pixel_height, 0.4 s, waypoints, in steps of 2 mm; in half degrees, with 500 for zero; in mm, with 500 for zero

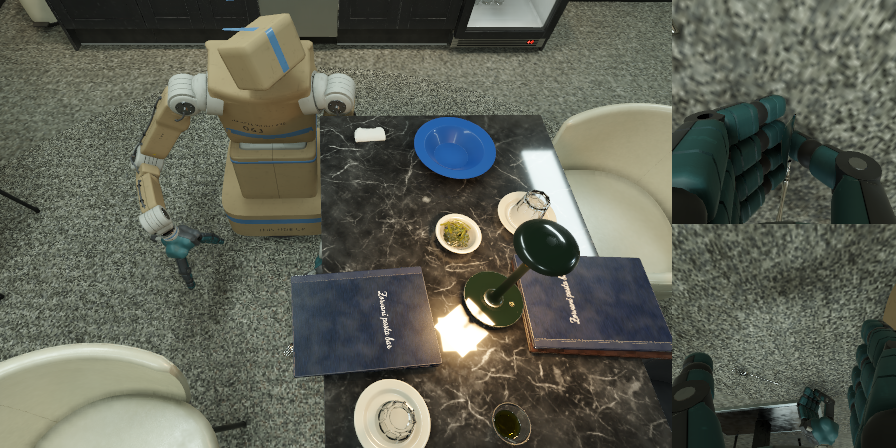R -471 1348 644, 30 95 -8, 22 1 97, 156, tips 0 -96 181, 43 93 184, 14 93 184, -14 93 184, -43 93 184. L 7 1573 676, 0 100 1, -52 -1 85, 0, tips 0 12 176, 43 -9 182, 14 -9 182, -14 -9 182, -43 -9 182. Camera 1630, 2 86 51, 100 -2 0

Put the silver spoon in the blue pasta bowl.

R200259141500500500500t500500500i500500500m500500500r500500500l500500500 L331275035500501500500t500490496i500505498m500504498r500505498l500505498
